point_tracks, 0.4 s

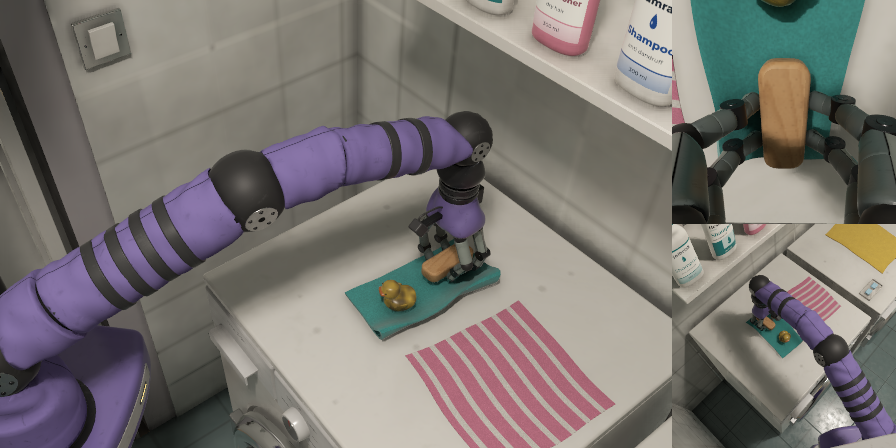R 186 59 1216, 2 71 70, -62 -54 56, 35, tips 19 -25 146, 18 26 147, -18 25 146, -18 -26 146. Camera 941, -2 -71 -71
0: (455.3, 205.5, 1.131)
1: (460.3, 268.2, 1.200)
2: (436.7, 249.3, 1.231)
3: (0.019, -0.025, 0.146)
4: (0.018, 0.026, 0.147)
5: (-0.018, 0.025, 0.146)
6: (-0.018, -0.026, 0.146)

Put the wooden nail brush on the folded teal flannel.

0: (455.3, 205.4, 1.131)
1: (465.6, 272.4, 1.193)
2: (431.7, 245.2, 1.237)
3: (0.019, -0.039, 0.146)
4: (0.018, 0.040, 0.147)
5: (-0.018, 0.039, 0.147)
6: (-0.018, -0.040, 0.147)
